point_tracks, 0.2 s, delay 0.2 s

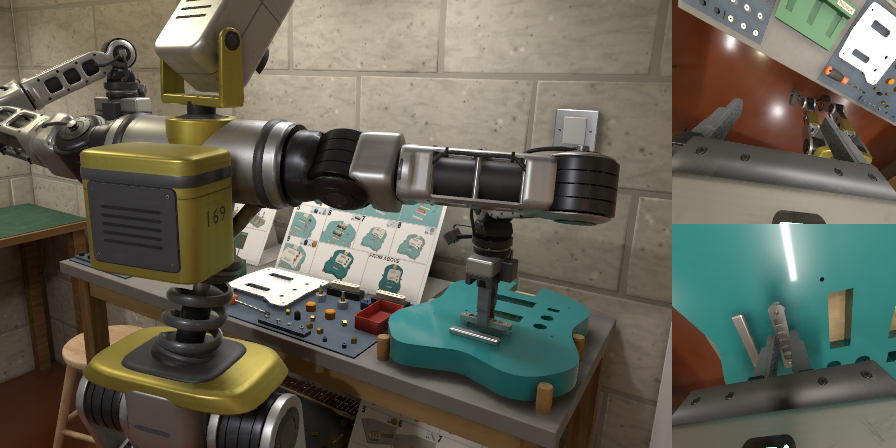R 273 167 1046, -1 97 25, 57 -20 80, 17. L -450 -149 1236, -1 97 26, 93 10 -34, 110. Base. Camera 503, 1 -97 -26
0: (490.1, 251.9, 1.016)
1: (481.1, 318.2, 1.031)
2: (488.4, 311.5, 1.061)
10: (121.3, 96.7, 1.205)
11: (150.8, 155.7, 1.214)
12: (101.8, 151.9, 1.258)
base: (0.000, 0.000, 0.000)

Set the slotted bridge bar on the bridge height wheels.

0: (490.0, 252.9, 1.017)
1: (479.3, 320.5, 1.027)
2: (489.7, 311.0, 1.068)
10: (121.2, 96.7, 1.205)
11: (150.7, 155.7, 1.214)
12: (101.7, 151.9, 1.258)
